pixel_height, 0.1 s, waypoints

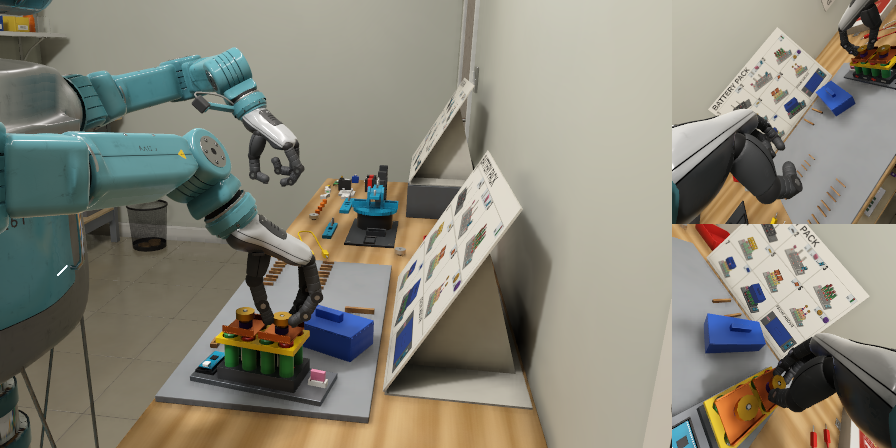R -62 331 708, -1 100 -1, 99 1 14, 16, tips 14 31 125, 24 62 125, 6 62 125. L -103 243 1054, -1 100 1, -92 -1 39, 12, tips 18 -28 107, 18 -66 108, 6 -44 74. Camera 442, 1 28 96, 100 -2 0

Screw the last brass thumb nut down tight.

R281313111500557500486t503515496i498491497m500494497 L274185198500501500500t500500500i500501500m500500500
